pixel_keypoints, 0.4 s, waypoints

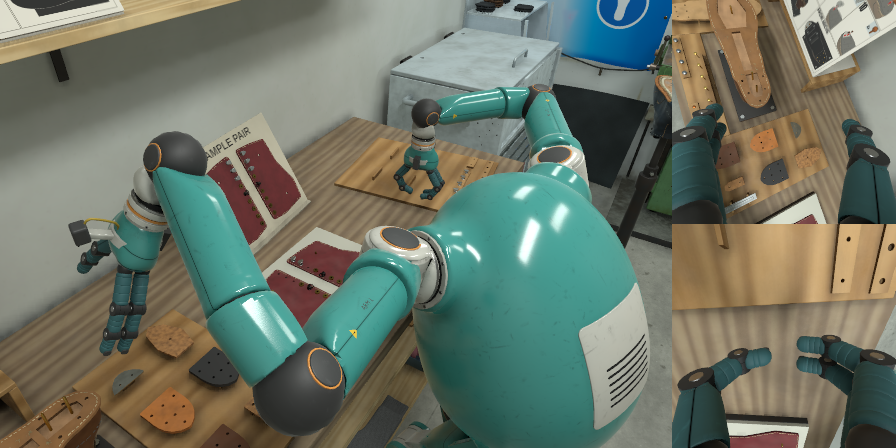R 218 -78 1351, 0 81 59, 90 26 -36, 24, tips 0 -21 129, 12 20 130, -12 20 130. L -319 105 678, -55 77 34, -55 -63 55, 126, tips 0 75 145, 12 -74 147, -12 -74 147. Base. Camera 1611, 0 -81 -58

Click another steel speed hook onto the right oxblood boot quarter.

R624376566611433556625432569i500500500m500500500 L302514500251560500282675500 B500500500
